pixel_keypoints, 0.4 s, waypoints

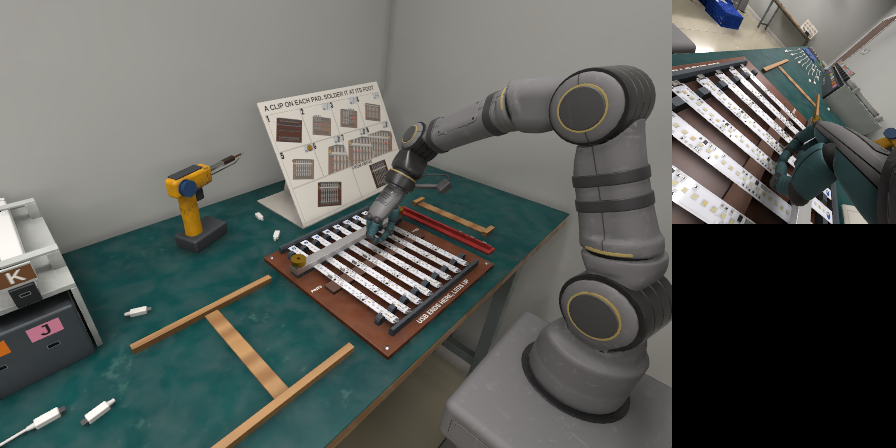R 92 37 753, -2 85 52, -79 31 -53, 0, tips 15 33 90, 16 45 91, 5 38 54. Base. Camera 450, 2 -85 -52

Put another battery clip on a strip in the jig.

R543457504542531503535536503t500503499i500497498m500500500 B500500500
